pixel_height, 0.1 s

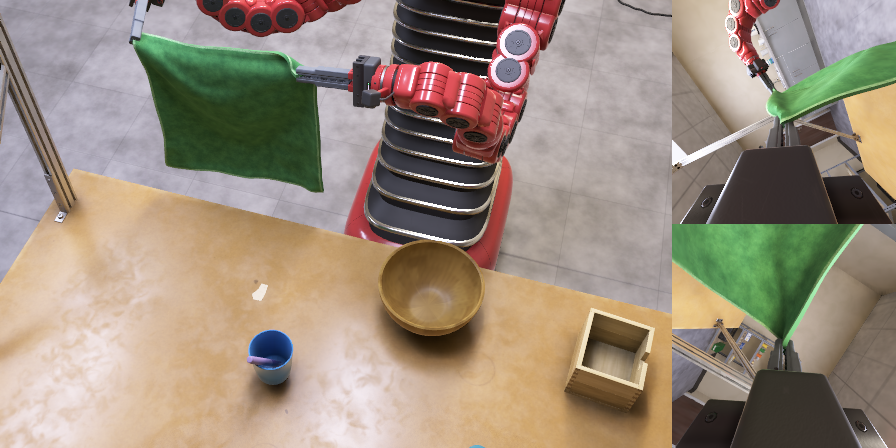R -374 1027 1182, -3 14 -99, 42 -90 -14, 3. L -61 1026 1080, -94 14 31, 2 93 -37, 3. Camera 1409, 0 81 59, 100 0 0

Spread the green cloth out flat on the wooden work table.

R134035382500500500497 L303073383500500500497
